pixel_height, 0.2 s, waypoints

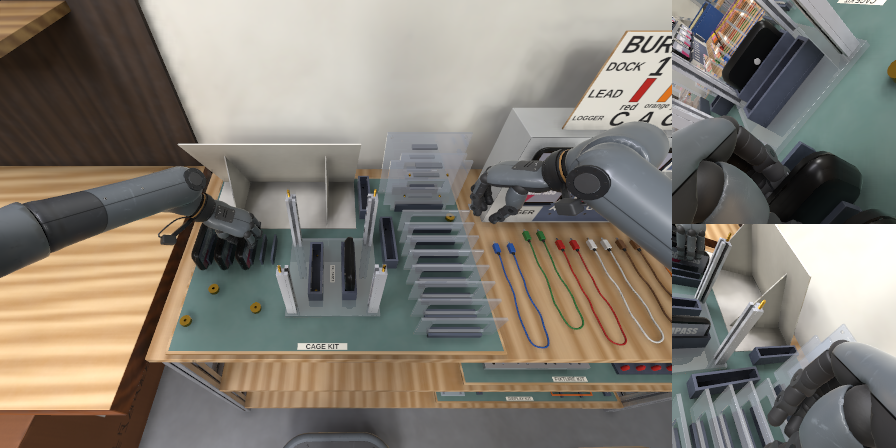R 291 451 387, 0 100 0, -64 0 77, 13, tips 17 32 124, 25 61 125, 6 61 125, -14 62 121. L -235 647 456, 0 98 21, -100 -2 7, 16, tips 17 -29 123, 25 -62 125, 6 -61 124, -14 -59 121. Base. Head -1 52. Camera 715, 0 78 62, 100 0 0

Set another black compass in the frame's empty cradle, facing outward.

R487211264500500500501t500500500i500500500m500499500r500500500 L242239073500500500485t502478493i499515495m500506498r500504499 B500500500
